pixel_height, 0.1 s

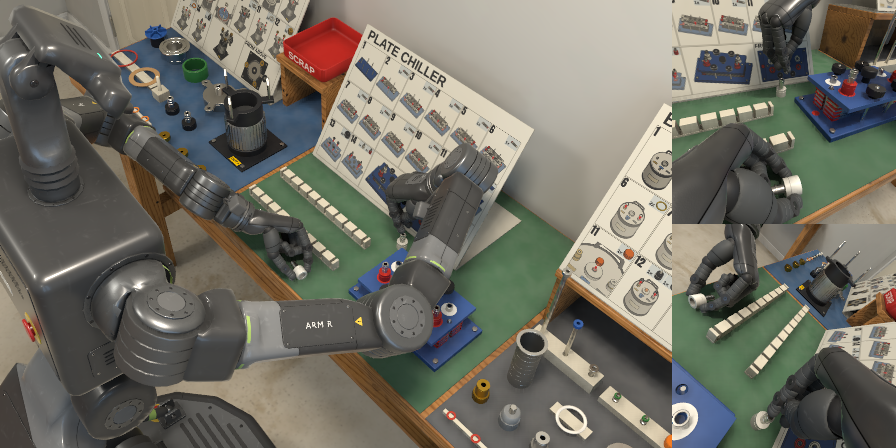R 126 1036 923, -1 100 0, -77 0 64, 0, tips 15 60 116, 22 44 123, 5 41 120, -10 43 56, -22 42 51. L -69 1089 861, 35 77 -54, -84 0 -55, 7, tips 16 -31 124, 16 -62 126, 6 -44 69, -9 -40 61, -21 -39 55. Base. Camera 1103, 0 75 67, 100 0 0

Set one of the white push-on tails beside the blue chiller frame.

Rt502500500i499496498m500501500r500499500l501499500 L297268013500500500501t500501500i500499500m500500501r500500501l501499500
